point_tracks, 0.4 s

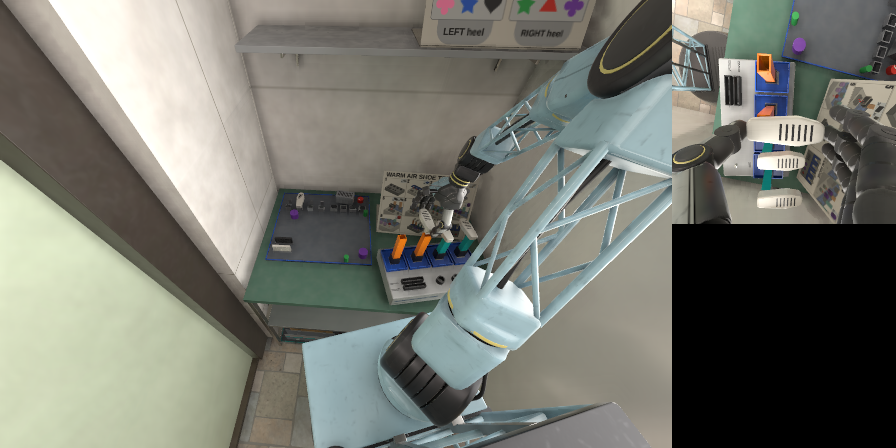R 337 -18 878, -21 63 75, -12 -78 62, 98, tips 0 -60 176, 30 68 178, 0 62 177, -30 69 178. Base. Camera 952, 0 -64 -77
0: (446.1, 194.4, 0.788)
1: (433.7, 231.0, 0.841)
2: (422.1, 206.1, 0.914)
3: (0.000, -0.060, 0.176)
4: (0.030, 0.068, 0.178)
5: (0.000, 0.062, 0.177)
6: (-0.030, 0.069, 0.178)
base: (0.000, 0.000, 0.000)

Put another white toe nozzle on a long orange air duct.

0: (446.9, 195.9, 0.788)
1: (433.7, 230.6, 0.846)
2: (423.5, 208.8, 0.909)
3: (0.000, -0.052, 0.176)
5: (0.000, 0.049, 0.177)
6: (-0.030, 0.068, 0.178)
